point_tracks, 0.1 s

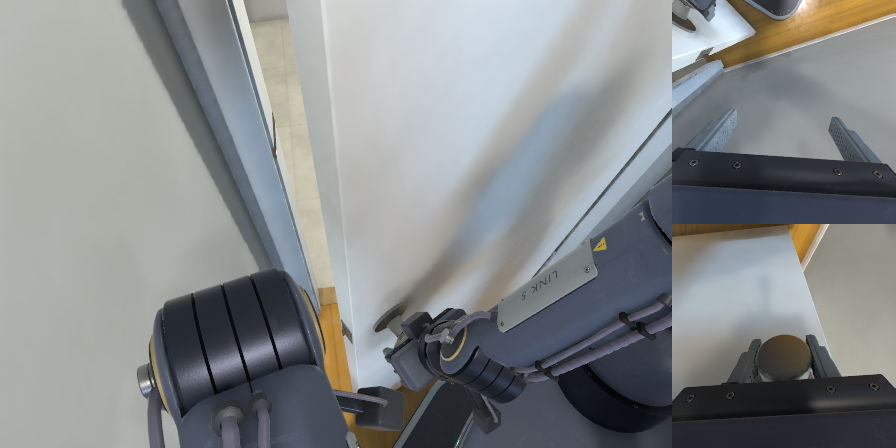R 106 177 638, -19 20 96, -81 52 -27, 51. L -65 186 404, -7 55 83, -25 80 -55, 110. Camera 1555, -6 -51 -86
0: (440.1, 348.2, 0.523)
1: (423.6, 327.7, 0.648)
2: (387.2, 356.1, 0.628)
10: (255.9, 390.9, 0.304)
11: (240.4, 498.3, 0.368)
12: (287.5, 352.9, 0.440)

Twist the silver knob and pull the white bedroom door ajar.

0: (452.5, 353.6, 0.517)
1: (429.5, 334.9, 0.641)
2: (398.6, 360.1, 0.623)
10: (256.6, 390.9, 0.304)
11: (240.8, 498.3, 0.368)
12: (287.9, 353.0, 0.440)
